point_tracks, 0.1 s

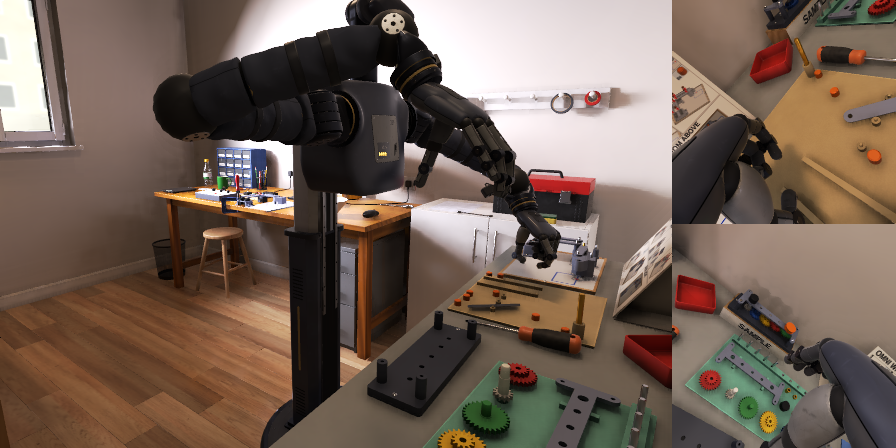R 171 -57 576, 0 97 22, 81 13 -57, 96, tips 15 -12 123, 21 106 124, 4 106 125, -13 107 122, -28 104 102. L 464 103 992, -10 99 14, -40 -17 90, 21, tips 17 -22 107, 17 -72 108, 6 -44 74, -10 -40 66, -21 -39 60. Base. Camera 388, 0 -97 -22
0: (465.0, 91.0, 0.549)
1: (419.9, 178.7, 0.610)
2: (502.4, 185.2, 0.543)
3: (0.015, -0.012, 0.123)
4: (0.021, 0.106, 0.124)
5: (0.004, 0.106, 0.125)
6: (-0.013, 0.107, 0.122)
7: (-0.028, 0.104, 0.102)
10: (538.2, 216.5, 0.975)
11: (523.0, 264.1, 1.010)
12: (537.1, 268.6, 0.974)
13: (0.017, -0.022, 0.107)
14: (0.017, -0.072, 0.108)
15: (0.006, -0.044, 0.074)
16: (-0.010, -0.040, 0.066)
17: (-0.021, -0.039, 0.060)
base: (0.000, 0.000, 0.000)

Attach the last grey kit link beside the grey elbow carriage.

0: (464.9, 91.1, 0.549)
1: (419.8, 178.8, 0.609)
2: (502.3, 185.3, 0.543)
10: (522.3, 224.8, 0.940)
11: (508.7, 273.5, 0.979)
12: (521.0, 278.7, 0.941)
14: (0.017, -0.071, 0.108)
16: (-0.010, -0.040, 0.065)
